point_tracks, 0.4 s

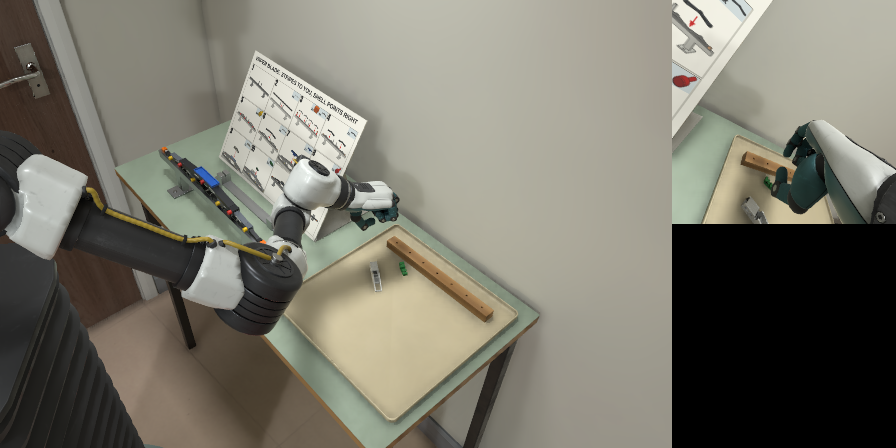R 92 -4 1172, 29 67 69, 86 -50 12, 7, tips 18 31 106, 18 62 107, 6 43 74, -9 40 66, -21 39 59. Base. Camera 916, 0 -73 -68
0: (364.7, 179.5, 1.090)
1: (373.9, 224.4, 1.171)
2: (384.8, 218.0, 1.174)
3: (0.018, 0.031, 0.106)
4: (0.018, 0.062, 0.107)
5: (0.006, 0.043, 0.074)
6: (-0.009, 0.040, 0.066)
7: (-0.021, 0.039, 0.059)
base: (0.000, 0.000, 0.000)

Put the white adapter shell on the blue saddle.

0: (364.1, 178.7, 1.094)
1: (373.3, 223.7, 1.174)
2: (384.3, 217.2, 1.178)
4: (0.019, 0.063, 0.108)
7: (-0.021, 0.039, 0.060)
base: (0.000, 0.000, 0.001)
